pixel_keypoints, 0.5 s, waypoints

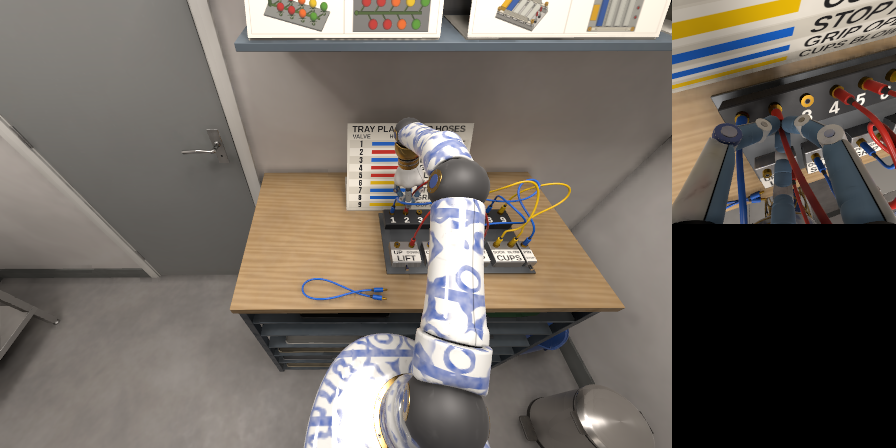R 243 -70 898, 20 70 68, 73 37 -58, 4, tips 0 -14 147, 8 1 146, -8 3 146. Base. Head 0 50. Camera 737, 0 -64 -77

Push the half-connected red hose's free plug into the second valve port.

R570427513568470509573472515t500504501i496506501m502502501
